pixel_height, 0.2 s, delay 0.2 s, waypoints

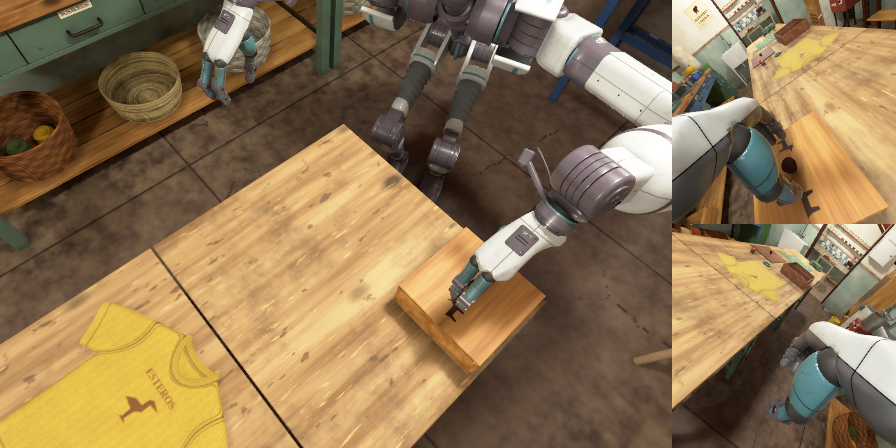R -196 693 747, 0 100 0, -63 0 -78, 60, tips 21 18 153, 30 98 155, 6 98 154. L 287 730 311, -2 100 -1, 76 2 65, 80, tips 21 -8 154, 30 -109 155, 5 -109 154. Camera 855, 3 87 50, 100 -4 0

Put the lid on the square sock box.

R235084162500500500501t500499500i500499500m500499500 L498253169501500499519t500510500i500491500m500491500
